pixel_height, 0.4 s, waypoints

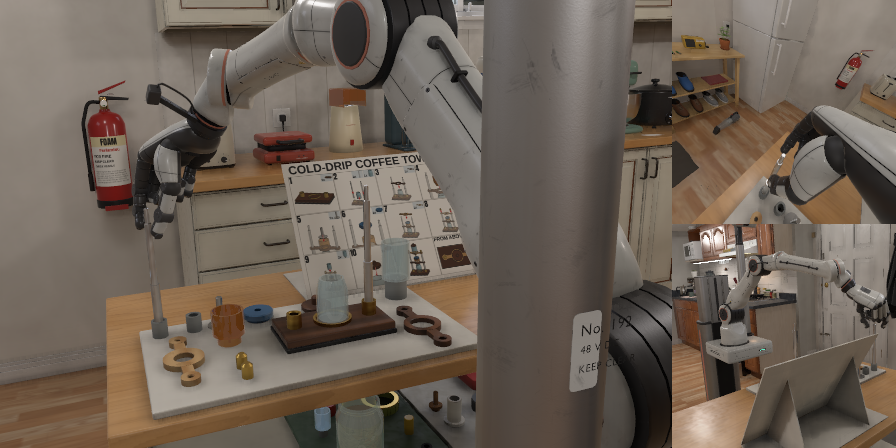R -327 246 1013, -26 95 -17, -64 -4 77, 26, tips 22 33 177, 22 100 178, 8 62 105, -14 57 94, -31 56 84. Camera 466, -1 25 97, 100 4 0

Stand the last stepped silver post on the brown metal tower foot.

R153264145500500500491t500508500i500491500m500500500r500500500l500501500
